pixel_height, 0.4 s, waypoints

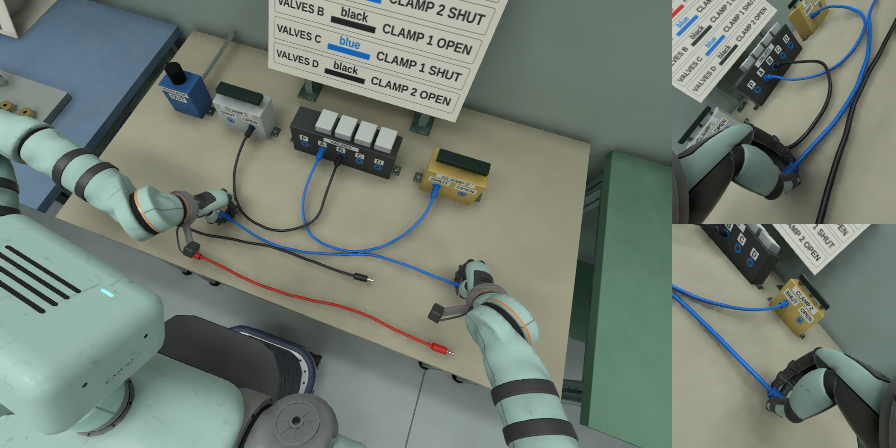R 245 657 132, 0 100 0, 33 0 94, 8, tips 13 27 105, 20 48 105, 5 48 105. L -241 675 284, 0 100 0, -61 0 -79, 9, tips 13 -29 104, 20 -50 105, 5 -50 104. Base. Camera 687, 0 93 37, 100 0 0

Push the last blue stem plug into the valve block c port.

R456276054500491500492t503523491i498490496m499490495 L222207042500500500491t502484494i498510497m500507497 B500500500
